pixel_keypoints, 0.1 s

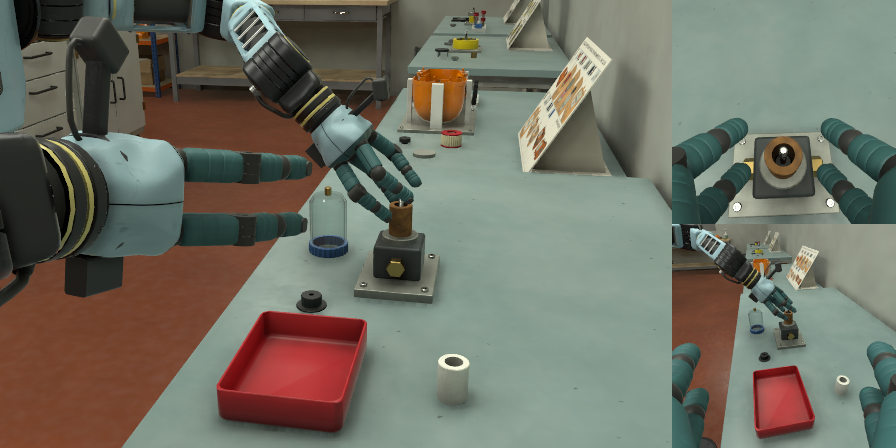R -90 -26 485, 35 -10 93, 93 13 -34, 112, tips 19 -66 131, 19 66 131, -19 66 131, -19 -66 131. L 79 -37 920, 69 72 8, -25 34 -91, 50, tips 19 33 131, 19 -33 131, -19 -33 131, -19 33 131. Base. Camera 410, 0 -93 -35

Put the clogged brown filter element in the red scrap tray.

R247457500286425500455458500 L505369502565485499575457503i500499500m500500500r500500500
